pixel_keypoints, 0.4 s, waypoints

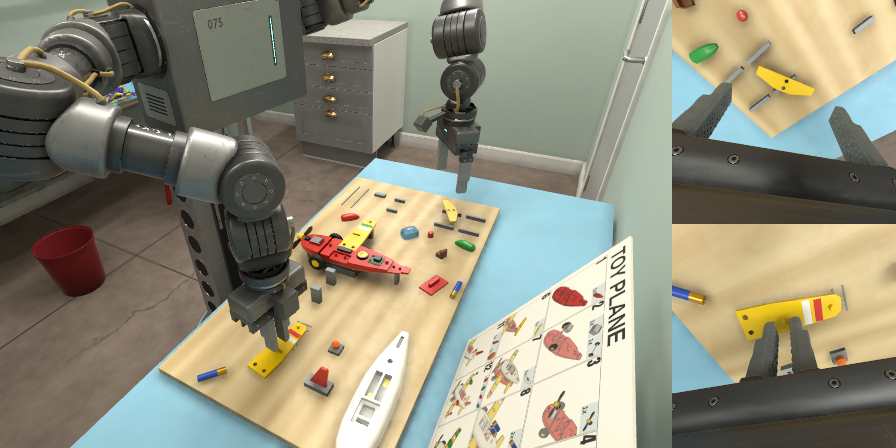R -92 178 662, 4 83 56, 62 -46 63, 14. L 252 -107 923, 4 83 56, -15 -55 82, 103. Camera 1364, -4 -82 -56

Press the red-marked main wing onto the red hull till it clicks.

R430582500 L623345503608406503624444503
